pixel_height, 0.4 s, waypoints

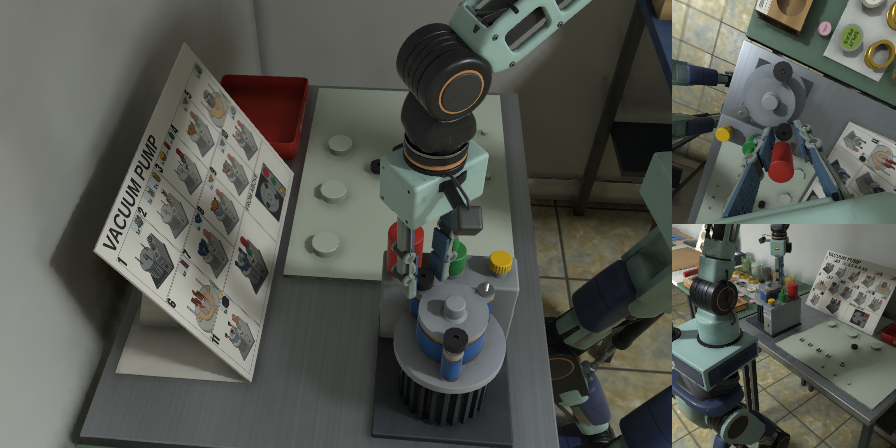R 88 664 547, 0 100 0, -84 0 -54, 35. Base. Camera 873, -2 73 69, 100 2 0

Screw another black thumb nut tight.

R423270210500500500465 B500500500
